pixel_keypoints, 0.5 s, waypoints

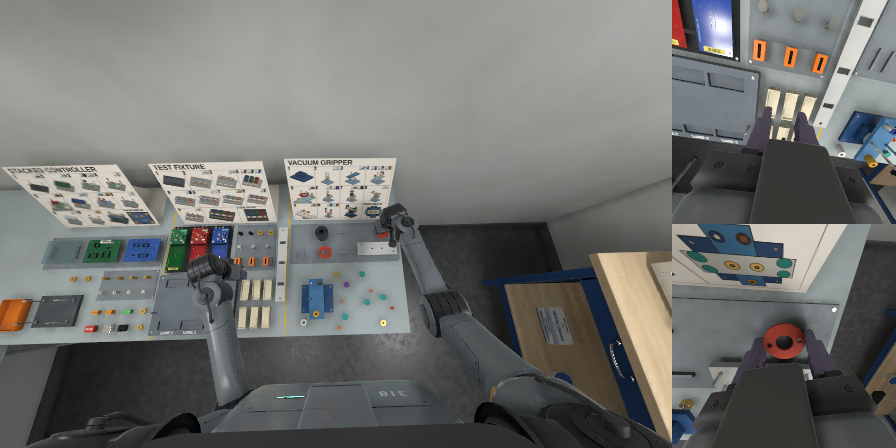R 206 33 992, 0 32 95, 97 -24 8, 57. L -353 186 806, 0 31 95, 100 -3 1, 34. Base. Camera 981, 0 -31 -95

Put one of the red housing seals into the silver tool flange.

R525533343514544364530541361 L386570500409575500394576500 B500500500
